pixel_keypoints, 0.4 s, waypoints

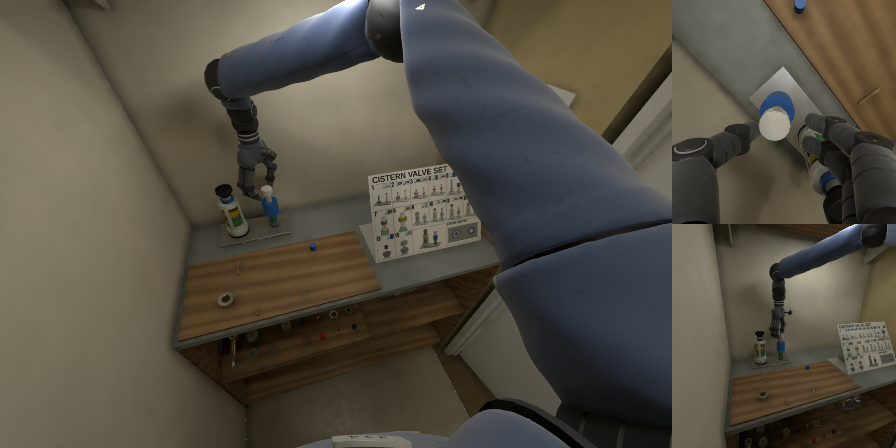R -255 -122 877, 0 72 70, -48 62 -63, 51, tips 0 -40 177, 15 35 179, -15 34 178. Camera 1541, 0 -71 -70

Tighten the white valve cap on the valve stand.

R425402489438442487427456494t500504499i500501500m500500500
